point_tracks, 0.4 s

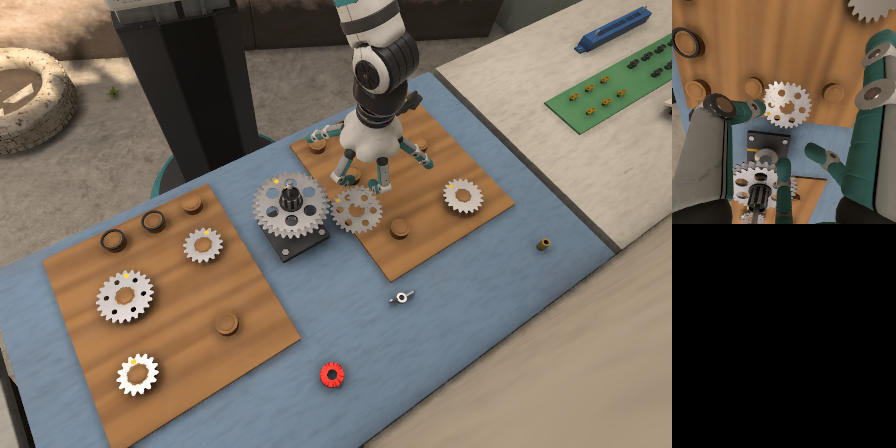R 53 -98 786, -5 47 88, -23 85 -47, 61, tips 0 -47 146, 112 -36 130, 20 27 135, -20 28 136, -113 -37 129. Base. Camera 770, 5 -47 -88
0: (371.7, 126.4, 0.680)
1: (367.6, 153.0, 0.805)
2: (359.1, 187.7, 0.767)
3: (0.000, -0.047, 0.146)
4: (0.112, -0.036, 0.130)
5: (0.020, 0.027, 0.135)
6: (-0.020, 0.028, 0.136)
7: (-0.113, -0.037, 0.129)
base: (0.000, 0.000, 0.000)

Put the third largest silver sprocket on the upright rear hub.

0: (367.2, 146.6, 0.727)
1: (363.8, 174.4, 0.845)
2: (357.2, 196.7, 0.819)
3: (0.000, -0.030, 0.132)
4: (0.113, -0.037, 0.130)
5: (0.014, 0.019, 0.133)
6: (-0.014, 0.018, 0.133)
7: (-0.112, -0.036, 0.129)
